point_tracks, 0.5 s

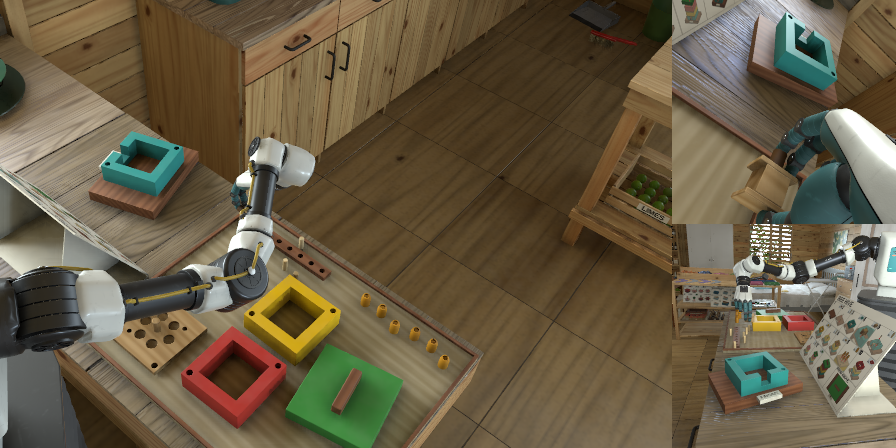R -196 -32 1602, -10 69 72, -78 -50 37, 42, tips 15 13 124, 23 80 125, 6 59 126, -10 43 56, -22 42 51. Base. Camera 1288, 10 -69 -72
0: (250.8, 170.8, 1.516)
1: (260.0, 216.0, 1.590)
2: (240.5, 202.8, 1.613)
3: (0.015, 0.013, 0.124)
4: (0.023, 0.080, 0.125)
5: (0.006, 0.059, 0.126)
6: (-0.010, 0.043, 0.056)
7: (-0.022, 0.042, 0.051)
base: (0.000, 0.000, 0.000)

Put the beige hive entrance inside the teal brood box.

0: (255.2, 173.6, 1.510)
1: (261.6, 217.0, 1.588)
2: (246.7, 206.7, 1.605)
3: (0.015, 0.032, 0.121)
4: (0.023, 0.072, 0.125)
5: (0.005, 0.048, 0.121)
base: (0.032, 0.030, 0.093)
